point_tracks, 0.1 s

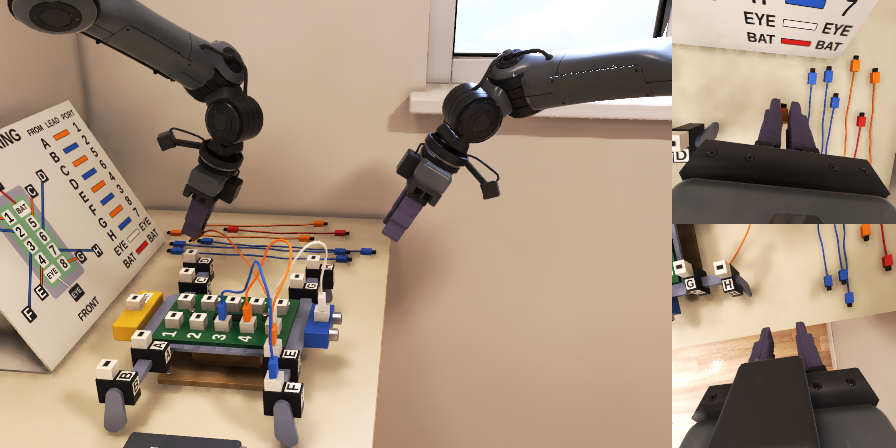R 90 2 1013, -50 77 39, 12 -38 92, 32. L -238 5 1098, -40 79 46, 22 -41 89, 13. Base. Camera 504, 0 -92 -38
0: (436.3, 161.9, 0.966)
1: (392.4, 231.2, 0.989)
2: (393.6, 218.3, 1.037)
10: (215.6, 166.2, 1.043)
11: (197.3, 221.8, 1.113)
12: (189.2, 229.8, 1.084)
base: (0.000, 0.000, 0.000)

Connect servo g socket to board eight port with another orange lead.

0: (436.2, 161.9, 0.966)
1: (392.3, 231.2, 0.989)
2: (393.5, 218.3, 1.037)
10: (209.4, 159.3, 1.041)
11: (196.0, 219.7, 1.105)
12: (191.2, 224.6, 1.087)
